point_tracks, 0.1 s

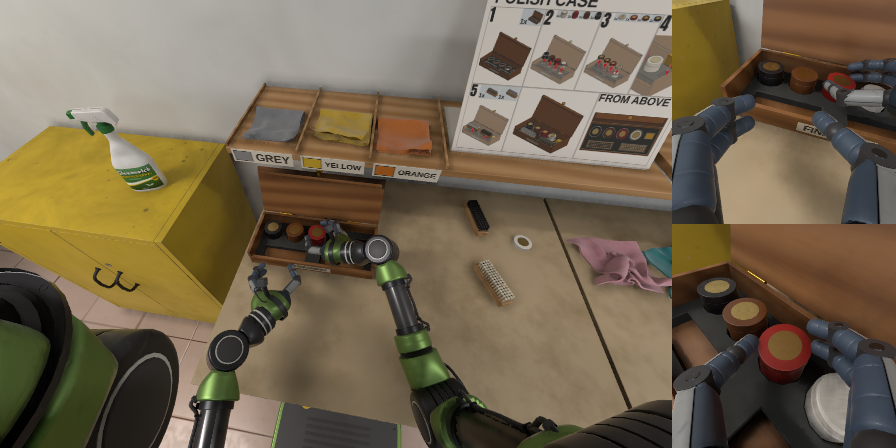R -57 25 816, -52 -37 77, 77 -59 24, 48, tips 0 -33 146, 12 30 146, -12 33 147. L -158 121 708, -7 -56 82, 100 -7 4, 56, tips 0 37 145, 12 -36 147, -12 -36 147. Base. Camera 1531, 0 -60 -80
0: (337.1, 248.7, 0.724)
1: (307.4, 237.8, 0.807)
2: (325.1, 224.6, 0.824)
3: (0.000, -0.033, 0.146)
4: (0.012, 0.030, 0.146)
5: (-0.012, 0.033, 0.147)
10: (269.7, 305.5, 0.609)
11: (290.0, 267.5, 0.710)
12: (261.2, 269.6, 0.707)
13: (0.000, 0.037, 0.145)
14: (0.012, -0.036, 0.147)
15: (-0.012, -0.036, 0.147)
base: (0.000, 0.000, 0.000)

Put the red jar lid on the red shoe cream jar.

0: (337.4, 249.4, 0.728)
1: (308.2, 238.1, 0.812)
2: (325.0, 225.5, 0.828)
3: (0.000, -0.031, 0.146)
5: (-0.012, 0.030, 0.146)
10: (269.7, 305.5, 0.609)
11: (289.9, 267.5, 0.710)
12: (261.3, 269.6, 0.707)
14: (0.012, -0.035, 0.146)
15: (-0.012, -0.037, 0.146)
